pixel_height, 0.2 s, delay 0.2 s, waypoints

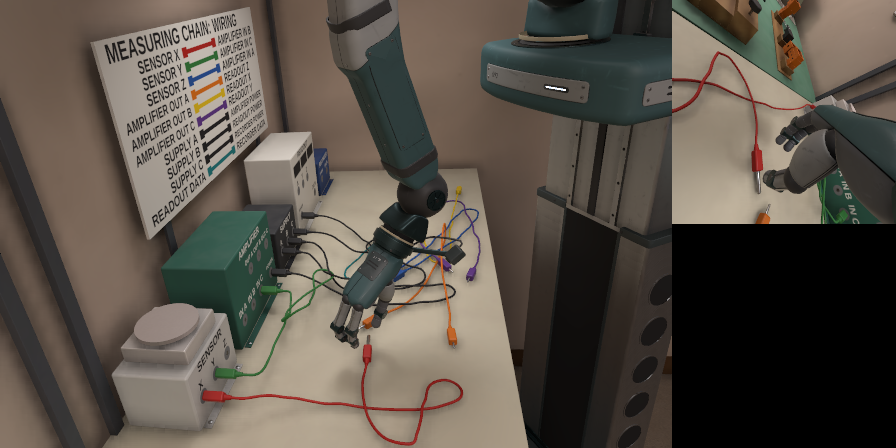R -2 511 655, -14 98 16, -76 0 -66, 40, tips 15 19 124, 24 74 125, 6 75 125. Base. Camera 567, -4 44 90, 100 9 0

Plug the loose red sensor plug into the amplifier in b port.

R364348017500501500501t500500500i500500500m500500500 B500500500
